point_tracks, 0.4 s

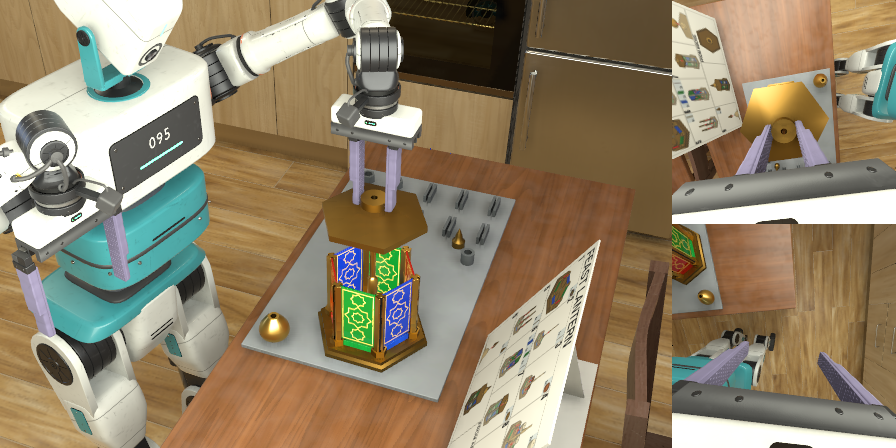R -352 103 1234, 1 79 61, -57 50 -65, 128. L 61 -41 1396, 1 79 61, -92 -23 31, 43. Base. Camera 1997, -1 -79 -61
0: (67.4, 229.2, 1.161)
1: (122.5, 268.5, 1.282)
2: (42.3, 327.2, 1.187)
10: (374.9, 132.6, 1.323)
11: (355.0, 193.0, 1.406)
12: (392.0, 201.6, 1.387)
base: (0.000, 0.000, 0.000)

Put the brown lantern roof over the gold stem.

0: (67.1, 229.3, 1.161)
1: (122.2, 268.5, 1.282)
2: (42.0, 327.2, 1.187)
10: (374.5, 137.1, 1.329)
11: (357.7, 197.7, 1.411)
12: (388.6, 205.0, 1.394)
